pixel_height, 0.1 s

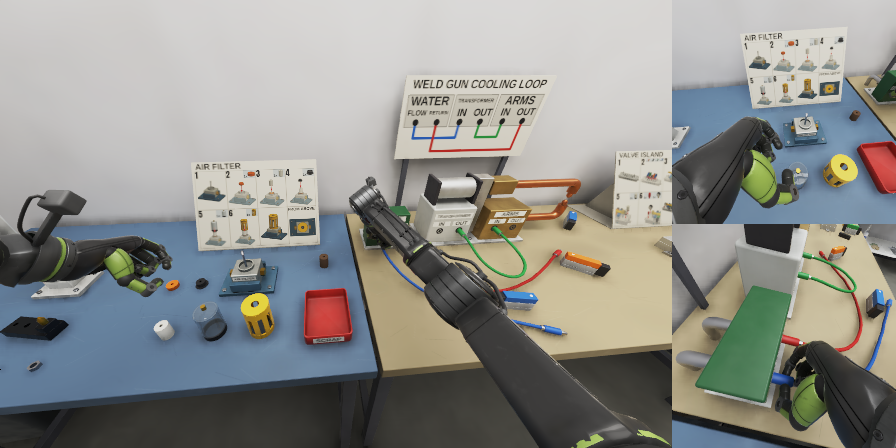R 137 467 592, -20 89 41, 97 25 -6, 1, tips 16 37 105, 20 61 107, 6 44 65, -10 41 58, -22 41 52. L -316 319 292, 53 85 8, 31 -11 -95, 19, tips 17 -23 107, 17 -70 107, 6 -43 74, -10 -40 66, -21 -39 59. Base. Head -4 34. Camera 518, 0 56 83, 100 0 0

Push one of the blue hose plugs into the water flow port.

R377236066500499500517t501487502i498510500m500500509r500499508l501498507 L183287183504517499501t500500499i500500500m500500499r500500500l500500500 B500500500 E500500
